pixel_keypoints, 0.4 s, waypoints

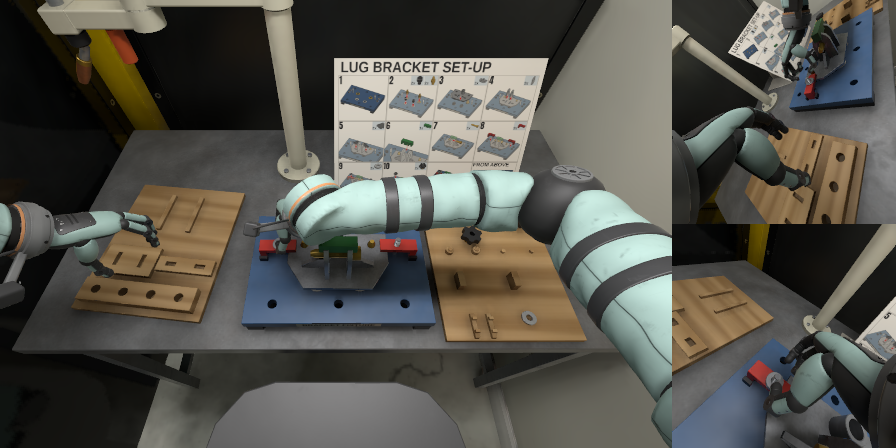R -108 25 573, -34 66 67, -14 -74 65, 20, tips 13 17 91, 14 62 91, 5 37 62. L -315 47 474, 0 57 82, -64 63 -43, 60, tips 13 -3 104, 20 -75 105, 5 -76 105. Base. Head 0 50. Camera 584, 0 -56 -83

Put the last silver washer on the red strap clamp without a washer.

R457444492440530488440502495t500500500i500500500m500500500 L238471493266573493317517497t500500500i500500500m500500500 B500500500
